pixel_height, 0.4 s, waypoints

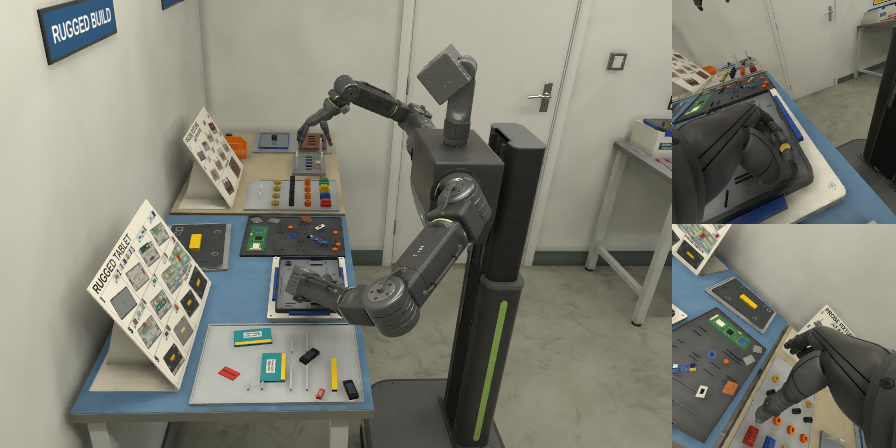R -49 584 1712, 0 100 0, -100 0 -5, 81, tips 13 -10 103, 18 89 104, 3 89 105, -11 90 102, -24 88 86. L 30 856 1217, 46 87 16, 5 15 -99, 4, tips 15 -26 91, 15 -48 92, 6 -36 57, -8 -35 50, -18 -34 46. Base. Camera 875, 1 46 89, 100 -3 0

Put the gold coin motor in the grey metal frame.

R314142292 L336300017491500500497t501496498i500503499m500500500r500500500l500500500 B500500500
